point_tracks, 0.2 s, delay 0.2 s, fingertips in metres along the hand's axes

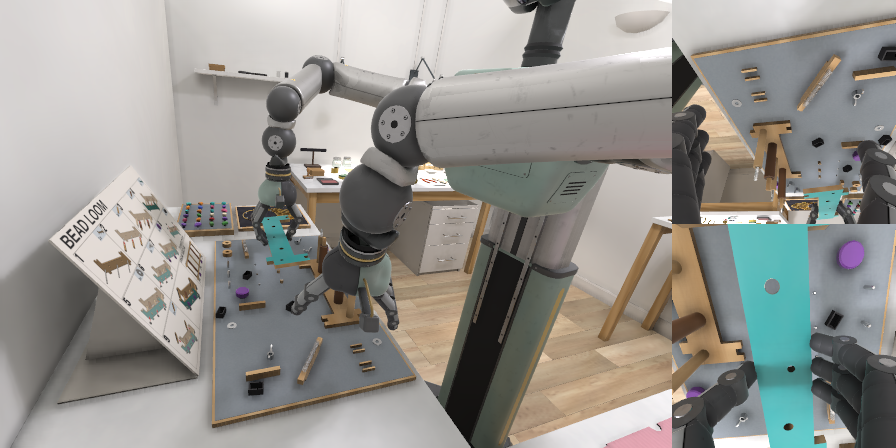R -150 28 810, -9 93 36, -95 3 -31, 44, tips 0 -31 145, 23 30 146, 0 30 146, -23 31 146. L 15 133 507, -12 69 71, -99 -5 -11, 126, tips 0 76 145, 23 -74 147, 0 -74 147, -23 -74 147. Camera 456, 9 -93 -37
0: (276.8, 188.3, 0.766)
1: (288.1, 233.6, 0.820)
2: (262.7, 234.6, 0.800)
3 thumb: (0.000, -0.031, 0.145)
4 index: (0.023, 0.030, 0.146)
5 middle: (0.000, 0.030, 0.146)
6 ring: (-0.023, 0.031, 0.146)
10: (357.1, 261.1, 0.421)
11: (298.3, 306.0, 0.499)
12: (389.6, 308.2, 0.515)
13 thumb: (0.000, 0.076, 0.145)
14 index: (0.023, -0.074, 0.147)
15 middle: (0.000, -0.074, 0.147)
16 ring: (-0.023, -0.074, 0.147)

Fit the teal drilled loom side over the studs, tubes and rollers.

0: (283.6, 177.1, 0.755)
1: (288.6, 224.5, 0.805)
2: (268.8, 223.8, 0.788)
3 thumb: (0.000, -0.021, 0.142)
4 index: (0.023, 0.024, 0.145)
5 middle: (0.000, 0.025, 0.145)
6 ring: (-0.023, 0.025, 0.145)
10: (357.1, 261.2, 0.421)
11: (298.3, 306.0, 0.499)
12: (389.6, 308.3, 0.515)
